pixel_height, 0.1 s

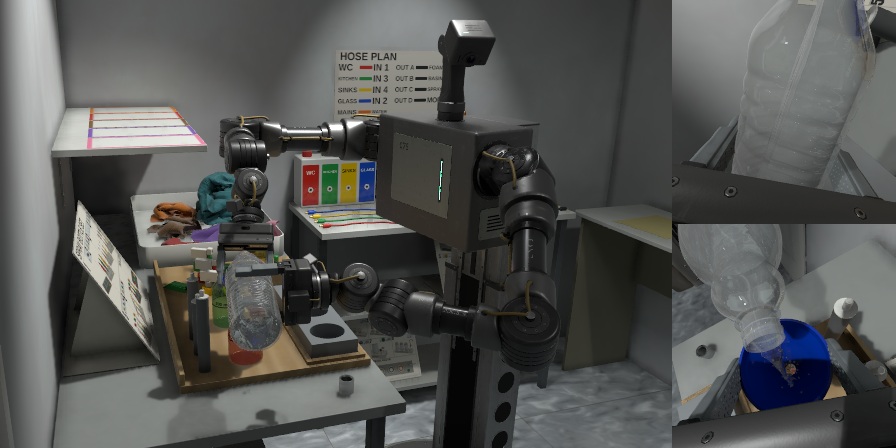R -176 498 1251, 2 77 -64, -100 0 -2, 83. L -155 457 1080, -98 1 -20, -1 100 8, 79. Base. Camera 695, 1 29 96, 100 -2 0

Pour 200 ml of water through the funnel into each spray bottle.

R244280198500500500497 L242292242499500500492 B500500500
